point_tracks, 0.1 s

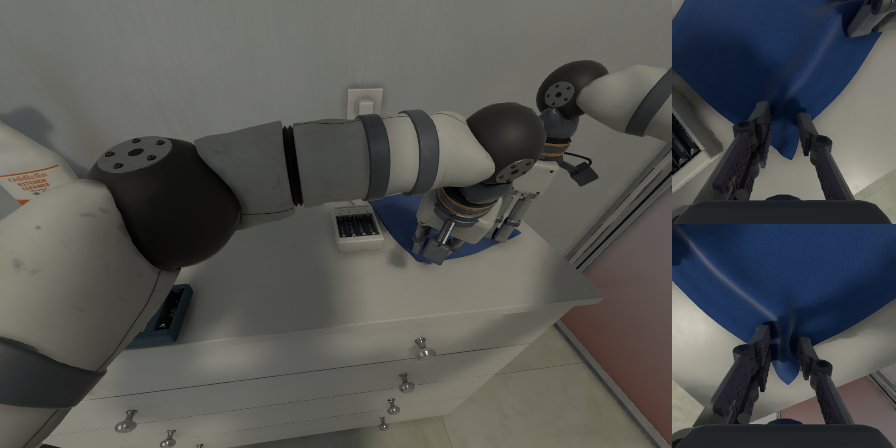R 306 2 469, -1 76 65, 40 -59 70, 29. L 168 37 423, 10 47 88, 84 43 -33, 29. Camera 328, 0 -76 -65
0: (526.0, 167.2, 0.392)
1: (494.6, 231.9, 0.452)
2: (493.4, 216.6, 0.487)
10: (454.9, 208.0, 0.318)
11: (446.2, 251.0, 0.415)
12: (418.8, 238.0, 0.431)

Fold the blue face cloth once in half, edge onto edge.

0: (525.3, 168.4, 0.393)
1: (494.1, 231.9, 0.455)
2: (493.0, 218.2, 0.486)
10: (455.3, 208.8, 0.319)
11: (445.1, 250.9, 0.416)
12: (419.9, 239.0, 0.431)
